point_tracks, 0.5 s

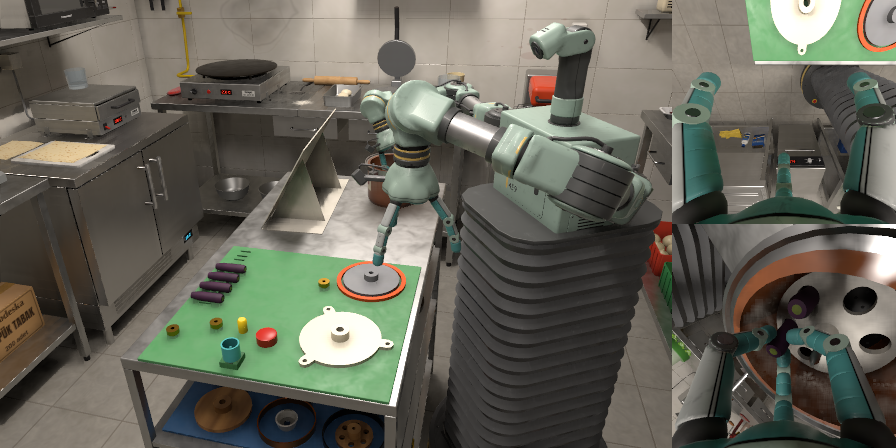R 215 -166 1772, 39 91 12, -13 -7 99, 17, tips 0 -19 146, 10 6 143, -17 9 146. L 129 29 967, 3 89 46, -26 -44 86, 142, tips 0 82 147, 71 -41 147, -71 -41 147. Base. Camera 779, -3 -89 -46
0: (386.8, 137.7, 1.758)
1: (402.4, 171.9, 1.754)
2: (399.5, 172.1, 1.791)
3: (0.000, -0.019, 0.146)
4: (0.010, 0.006, 0.143)
5: (-0.017, 0.009, 0.146)
10: (410.0, 177.0, 0.912)
11: (391.7, 219.7, 1.037)
12: (426.2, 262.4, 0.898)
13: (0.000, 0.082, 0.147)
14: (0.071, -0.041, 0.147)
15: (-0.071, -0.041, 0.147)
base: (0.000, 0.000, 0.000)

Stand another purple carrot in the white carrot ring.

0: (387.3, 138.0, 1.760)
1: (402.2, 172.2, 1.763)
2: (400.4, 172.3, 1.786)
3: (-0.001, -0.014, 0.144)
4: (0.009, 0.006, 0.143)
5: (-0.012, 0.005, 0.143)
10: (410.0, 177.1, 0.912)
11: (391.7, 219.7, 1.037)
12: (426.2, 262.5, 0.898)
